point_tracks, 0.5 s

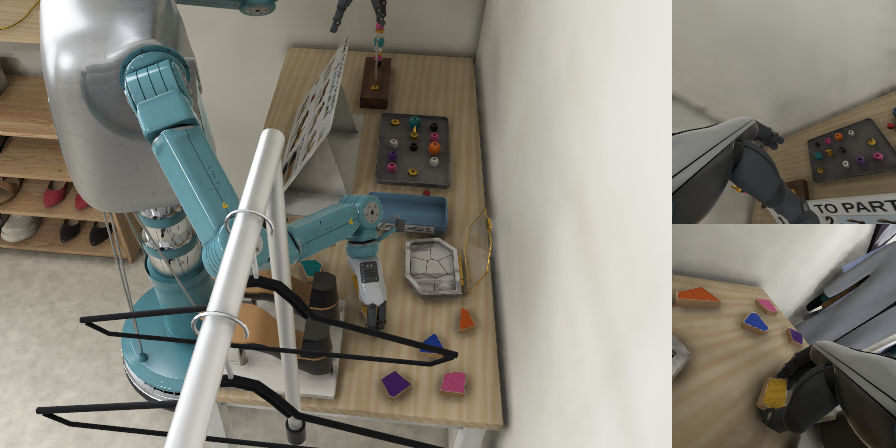R 74 184 1277, 0 70 72, 14 71 -69, 41, tips 15 17 124, 22 75 125, 4 71 125. L 51 -466 1454, 0 70 72, -95 23 -23, 96, tips 15 12 123, 21 -106 124, 4 -106 125. Base. Camera 1064, 0 -70 -72
0: (374.0, 276.0, 1.190)
1: (368.7, 301.3, 1.298)
2: (374.0, 325.5, 1.256)
3: (0.015, 0.017, 0.124)
4: (0.022, 0.075, 0.125)
5: (0.004, 0.071, 0.125)
10: (358.4, -28.1, 1.368)
11: (333.4, 26.7, 1.441)
12: (380.1, 18.7, 1.467)
13: (0.015, 0.012, 0.123)
14: (0.021, -0.106, 0.124)
15: (0.004, -0.106, 0.125)
base: (0.000, 0.000, 0.000)

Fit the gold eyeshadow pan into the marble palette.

0: (388.9, 256.9, 1.155)
1: (384.0, 287.4, 1.258)
2: (386.5, 306.0, 1.225)
3: (0.016, 0.028, 0.123)
4: (0.021, 0.066, 0.124)
5: (0.005, 0.069, 0.124)
10: (358.5, -28.0, 1.368)
11: (333.5, 26.8, 1.441)
12: (380.2, 18.8, 1.468)
